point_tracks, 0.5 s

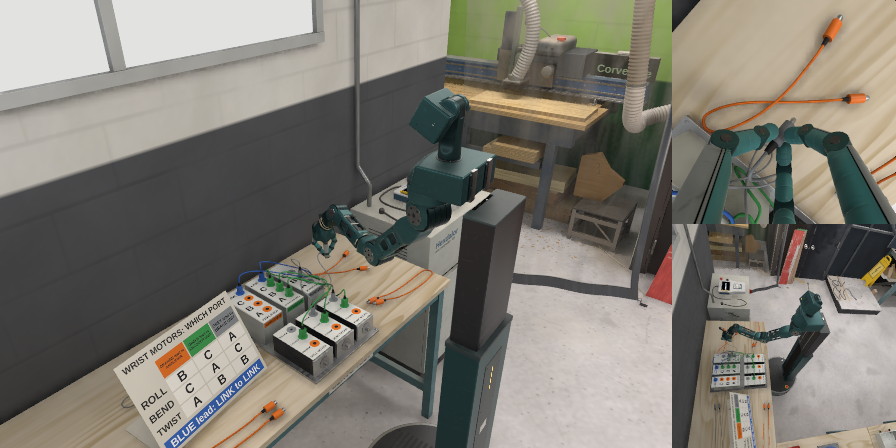R -40 118 2128, 7 76 65, 92 21 -34, 10, tips 0 -16 152, 8 5 149, -13 8 152. Base. Camera 1252, -2 -88 -48
0: (322.8, 229.6, 2.050)
1: (321.9, 250.6, 2.133)
2: (328.6, 252.3, 2.123)
3: (0.000, -0.016, 0.152)
4: (0.008, 0.005, 0.149)
5: (-0.013, 0.008, 0.152)
base: (0.000, 0.000, 0.000)

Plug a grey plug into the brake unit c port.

0: (315.5, 221.9, 2.037)
1: (310.0, 245.8, 2.103)
2: (314.2, 247.6, 2.096)
3: (0.000, -0.011, 0.150)
5: (-0.009, 0.004, 0.150)
